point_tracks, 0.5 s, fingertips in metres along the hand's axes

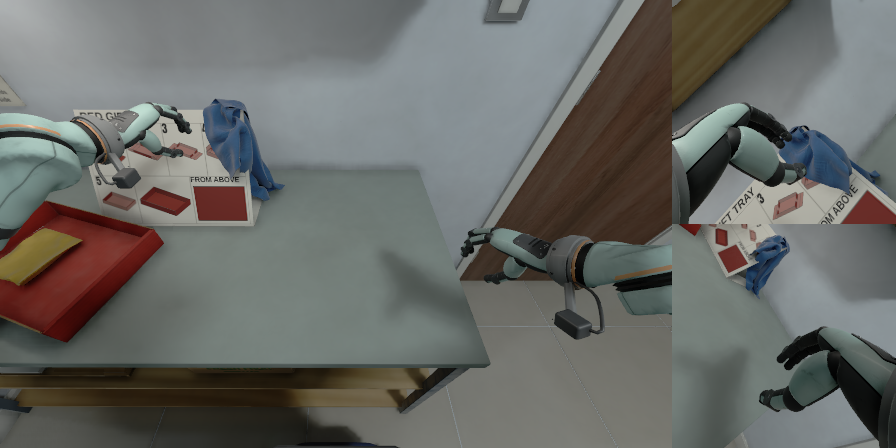R 242 68 433, -12 49 86, -48 -79 39, 39, tips 13 14 105, 18 65 105, 4 66 105. L -287 -155 473, 19 10 98, -23 97 -5, 31, tips 13 -17 104, 17 -61 105, 3 -61 105. Base. Head 0 36. Camera 1314, 0 -68 -73
0: (534.1, 229.6, 0.330)
1: (490.4, 278.4, 0.422)
2: (466.2, 248.7, 0.445)
3 thumb: (0.013, 0.014, 0.105)
4 index: (0.018, 0.065, 0.105)
5 middle: (0.004, 0.066, 0.105)
10: (112.1, 103.5, 0.356)
11: (176.0, 152.5, 0.472)
12: (183.3, 126.1, 0.475)
13 thumb: (0.013, -0.017, 0.104)
14 index: (0.017, -0.061, 0.105)
15 middle: (0.003, -0.061, 0.105)
base: (0.000, 0.000, 0.000)
head: (0.001, 0.629)

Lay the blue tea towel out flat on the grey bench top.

0: (534.1, 229.7, 0.330)
1: (490.5, 278.6, 0.422)
2: (466.2, 248.8, 0.445)
3 thumb: (0.013, 0.013, 0.105)
10: (126.3, 77.5, 0.394)
11: (183.6, 119.6, 0.515)
12: (186.0, 93.1, 0.509)
13 thumb: (0.013, -0.018, 0.104)
15 middle: (0.003, -0.062, 0.105)
head: (0.003, 0.631)
